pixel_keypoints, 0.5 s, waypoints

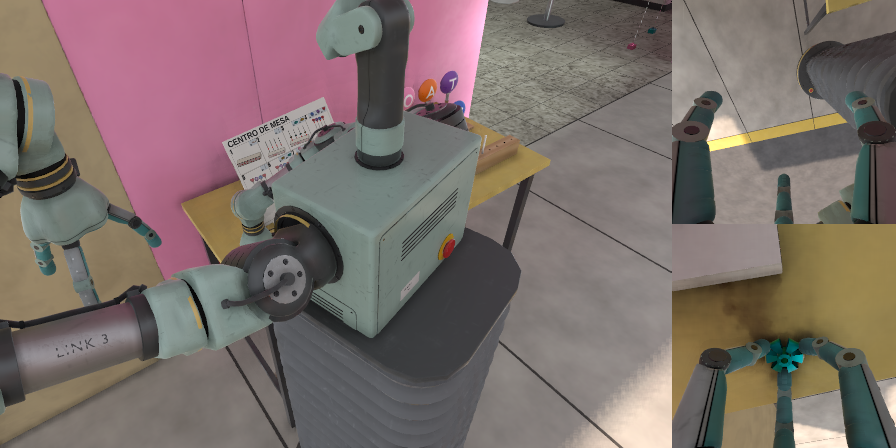R -217 126 1338, 5 75 66, -23 65 -72, 38, tips 0 -27 147, 24 14 147, -23 14 147. L -320 66 614, 4 75 66, 64 -53 56, 142, tips 0 82 147, 71 -41 147, -71 -41 147. Base. Camera 988, -4 -75 -66

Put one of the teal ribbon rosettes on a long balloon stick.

R419510490428547486423563494t500504498i495498498m502497498 L227469500 B500500500
